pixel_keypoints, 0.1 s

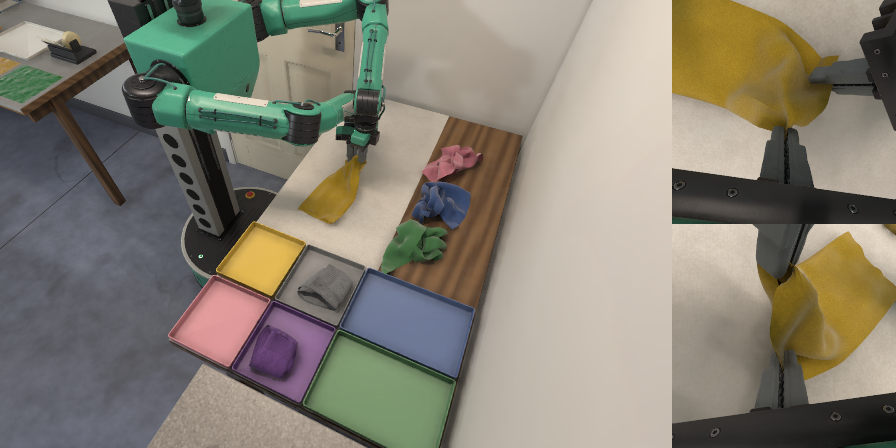R 55 -220 1403, -3 98 18, -88 6 -47, 2. L 87 -219 1312, -2 64 77, 45 -68 58, 2. Base. Camera 1013, 0 -61 -79

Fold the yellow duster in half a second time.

R513353493514405495511405498 L528356498527396500523405496 B500500500
